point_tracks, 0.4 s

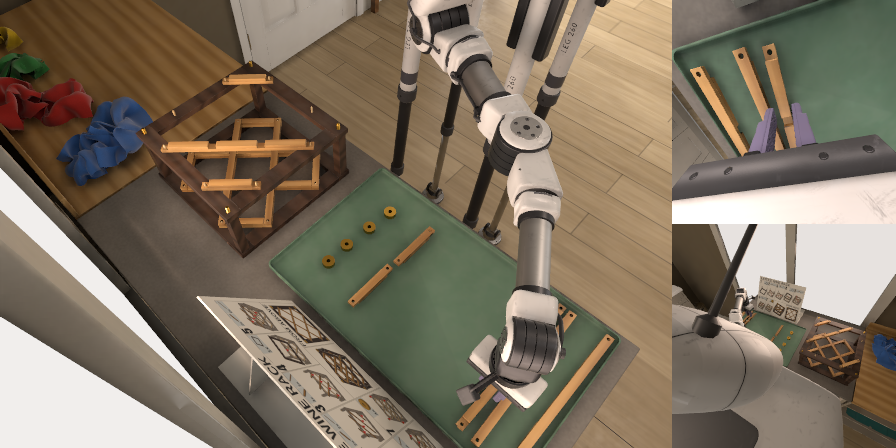R 272 286 847, 4 54 84, -69 -60 42, 22. Base. Camera 934, -4 -54 -84
0: (508.6, 366.9, 0.747)
1: (500.9, 396.0, 0.839)
2: (481.0, 378.2, 0.856)
base: (0.000, 0.000, 0.000)

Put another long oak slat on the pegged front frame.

0: (508.4, 367.8, 0.756)
1: (500.8, 396.6, 0.848)
2: (481.2, 379.0, 0.866)
